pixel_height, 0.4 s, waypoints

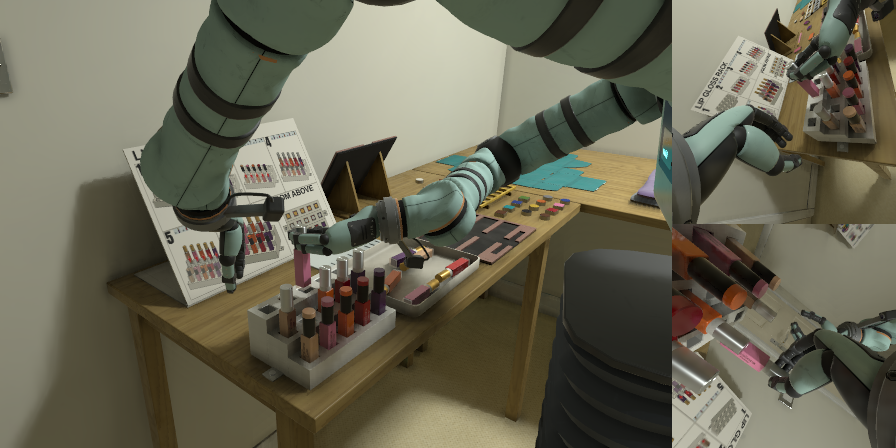R -50 285 669, -78 19 59, -61 -1 -80, 12, tips 11 26 104, 17 51 105, 3 51 106. L -131 292 557, 0 100 0, 6 0 -100, 21, tips 13 -22 104, 18 -56 105, 4 -56 105. Base. Camera 466, 0 37 93, 100 0 0

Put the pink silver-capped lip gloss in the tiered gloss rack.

R307255164500500500488t501517494i500489496m500494498 L232276173500500500501t500500500i500500500m500500500 B500500500
